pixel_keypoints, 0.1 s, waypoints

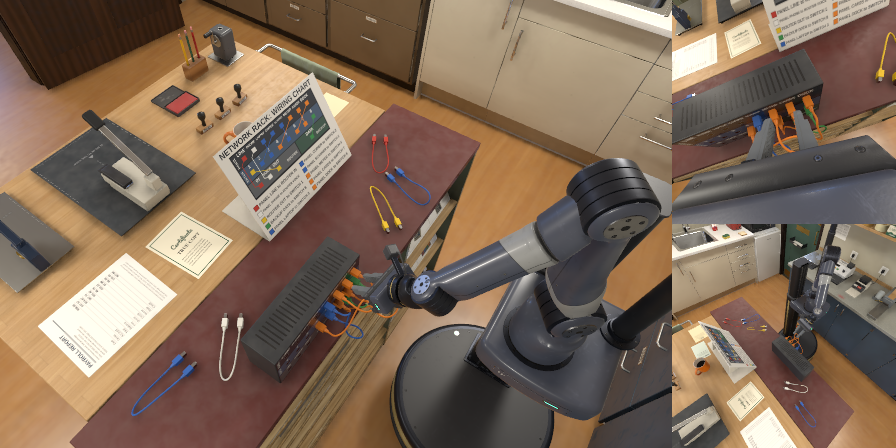R 62 137 1051, -55 3 84, 65 -61 45, 30. Base. Camera 2005, 0 -58 -82

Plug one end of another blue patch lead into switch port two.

R561596499519600500533578500 B431500499
